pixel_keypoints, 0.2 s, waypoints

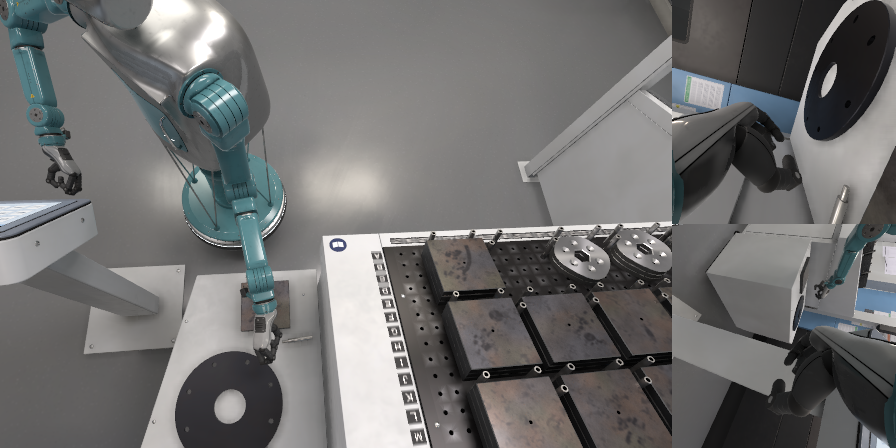R -843 -98 1138, -45 86 22, 87 48 -9, 15, tips 17 26 106, 17 68 107, 6 44 74. L -169 363 1058, 36 71 61, 20 -69 69, 15, tips 17 -26 106, 17 -67 108, 6 -44 74. Base. Camera 1217, 10 -37 -92

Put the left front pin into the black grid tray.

R237398501220446501231456500t500500500i500500500m500500500 L430658496450672510447695508t500501500i500500500m500500499 B499500500
